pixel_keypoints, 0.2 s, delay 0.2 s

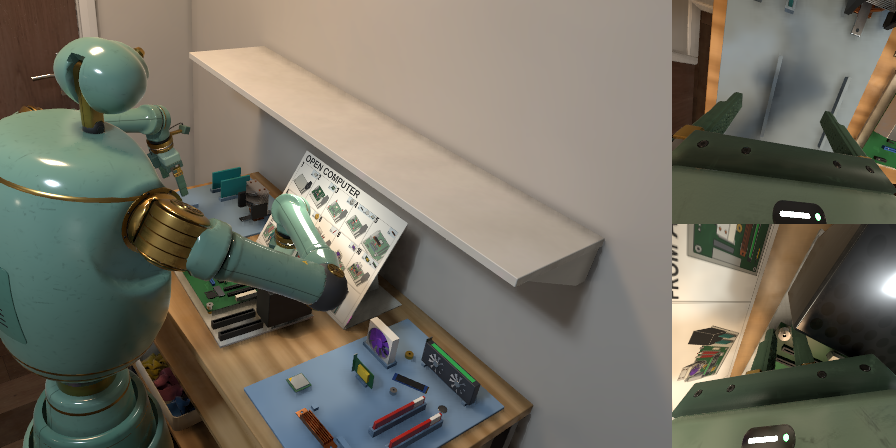R -129 145 1484, -11 84 53, -27 49 -83, 22. L -464 -119 1682, 9 75 66, 62 47 -62, 110. Base. Camera 964, 11 -84 -53

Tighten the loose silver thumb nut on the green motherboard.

R452523498449574498449589498 L327385500
